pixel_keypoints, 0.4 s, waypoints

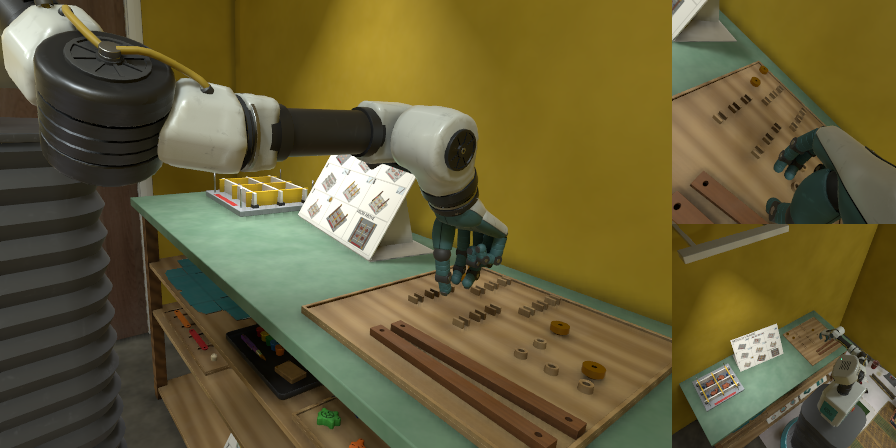R 164 79 611, -4 96 28, 71 -17 68, 28, tips 15 26 124, 24 68 125, 6 68 125, -10 40 66, -22 39 59. Base. Camera 1126, 5 -96 -27

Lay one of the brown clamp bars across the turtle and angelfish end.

R652536442628674445649658443t500500500i500500500m500500500r500500500l500500500 B501500499
